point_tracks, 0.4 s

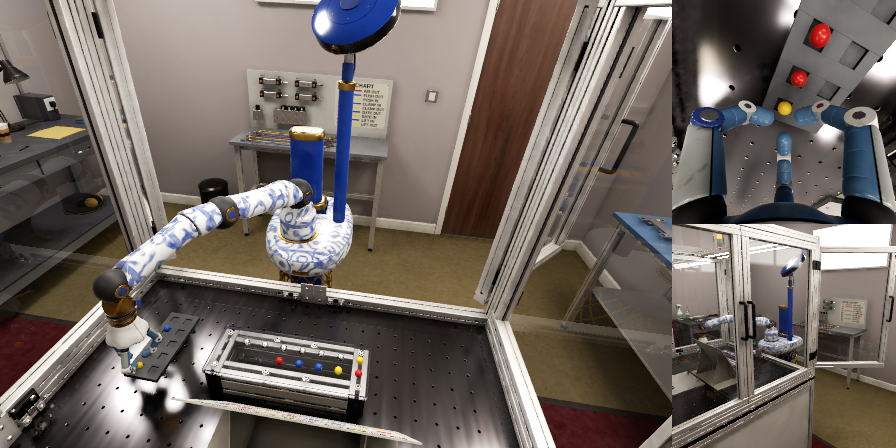R -519 356 884, -8 87 49, 96 20 -21, 26, tips 0 -21 132, 19 10 133, -19 11 132. Base. Camera 1682, 5 -85 -52
0: (125.2, 326.7, 0.826)
1: (128.3, 357.4, 0.889)
2: (143.1, 362.5, 0.880)
3: (0.000, -0.021, 0.132)
4: (0.019, 0.010, 0.133)
5: (-0.019, 0.011, 0.132)
base: (0.000, 0.000, 0.000)

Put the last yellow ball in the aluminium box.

0: (125.6, 327.4, 0.827)
1: (128.5, 358.0, 0.891)
2: (143.4, 363.1, 0.881)
5: (-0.018, 0.010, 0.132)
